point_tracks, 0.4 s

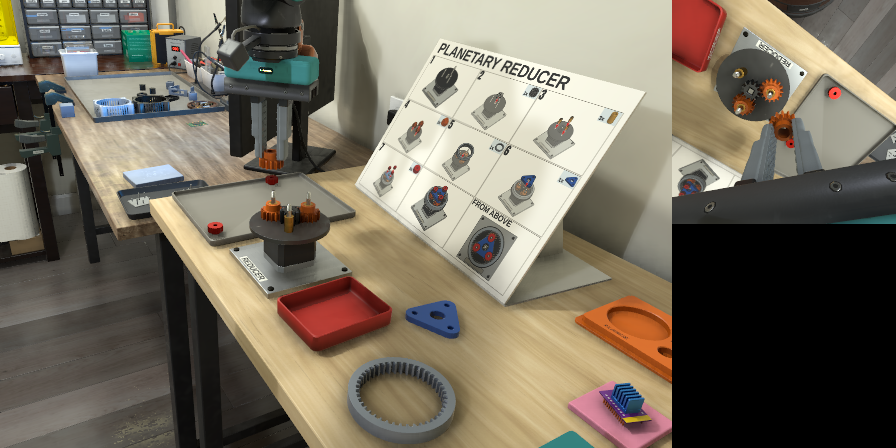R -86 -101 753, -5 90 43, -97 -14 17, 19. Camera 394, 5 -90 -43
0: (271.1, 55.2, 0.701)
1: (284.6, 149.3, 0.750)
2: (256.8, 145.9, 0.757)

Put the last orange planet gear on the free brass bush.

0: (288.5, 67.1, 0.645)
1: (295.4, 166.2, 0.698)
2: (279.2, 166.0, 0.696)
